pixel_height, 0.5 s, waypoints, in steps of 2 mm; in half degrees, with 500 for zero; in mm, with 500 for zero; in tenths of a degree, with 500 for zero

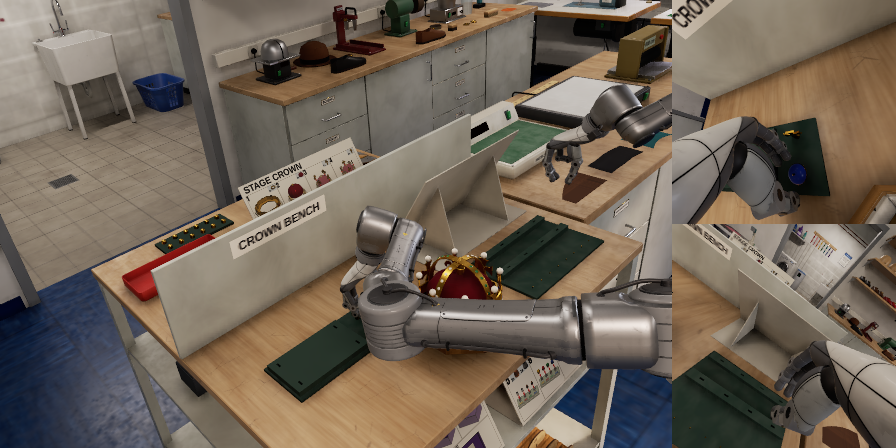R 500 696 1322, 0 100 -1, -67 0 75, 20, tips 16 33 134, 26 69 136, 7 69 135, -11 44 71. L -6 862 1067, 33 92 -19, 88 -37 -30, 44, tips 14 -21 134, 25 -80 135, 7 -81 135, -11 -43 72. Base. Camera 1797, -6 50 86, 99 11 0

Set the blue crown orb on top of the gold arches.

R560176550500500500499t500499500i500500500m500500500r500500500 L374321448500500500501t500500500i500500500m500500500r500500499 B500500500
